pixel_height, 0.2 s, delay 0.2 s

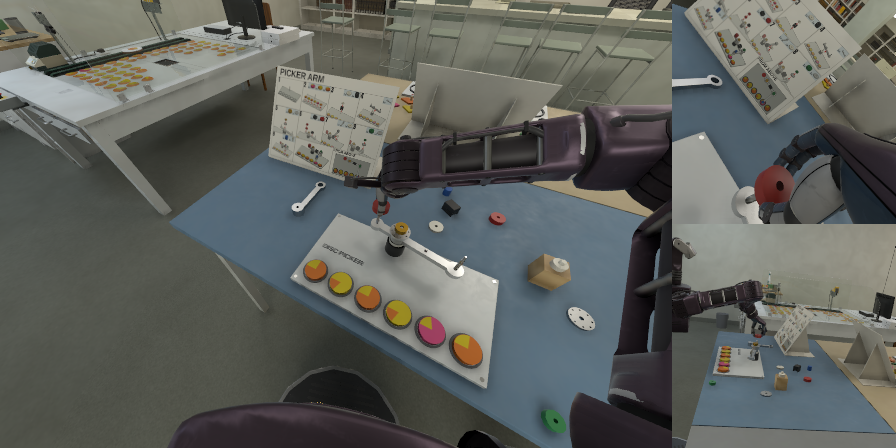R 104 374 363, 0 100 0, 19 0 98, 31, tips 13 16 104, 20 60 105, 5 60 105, -9 35 47, -18 35 42. Base. Camera 512, 0 78 63, 100 0 0

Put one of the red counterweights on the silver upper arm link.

R380208124500500500485t501517496i499492498m500490497r500500500l500500500 B500500500
